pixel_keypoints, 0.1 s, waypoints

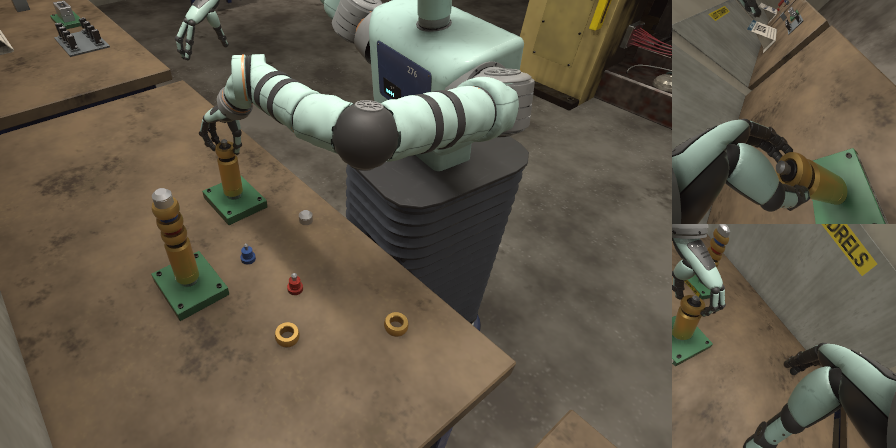R -292 -393 1064, 0 73 68, -75 45 -48, 81, tips 13 -10 103, 18 89 104, 3 89 105. L -230 -161 985, 1 73 68, 91 28 -32, 38, tips 12 -14 104, 21 -64 105, 5 -65 105. Base. Camera 705, 0 -73 -68

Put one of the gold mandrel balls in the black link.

R359154500389229500350247500 L379304500402389499377379501t500502500i500498500m500498500 B500500500
